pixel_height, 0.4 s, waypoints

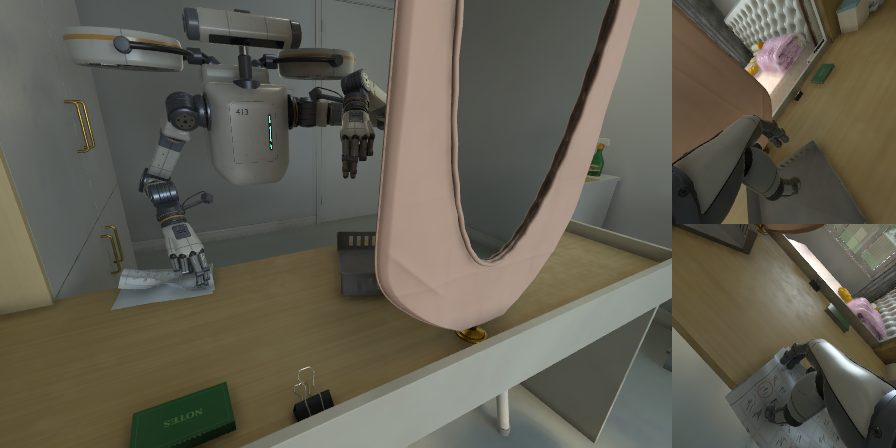R -351 423 712, 0 100 1, 67 1 -74, 66, tips 15 6 124, 23 87 125, 7 86 125, -10 40 66, -21 39 59. L 34 154 765, 0 100 -1, 0 1 100, 54, tips 15 -12 124, 24 -82 126, 6 -82 125, -10 -40 66, -21 -39 59. Camera 438, 1 36 93, 100 -2 0

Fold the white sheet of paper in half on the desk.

R196278014500500500501t500500500i500500500m500503501r500500500l500500501 L348169284500500500499t500500500m500500500r500500500l500500500
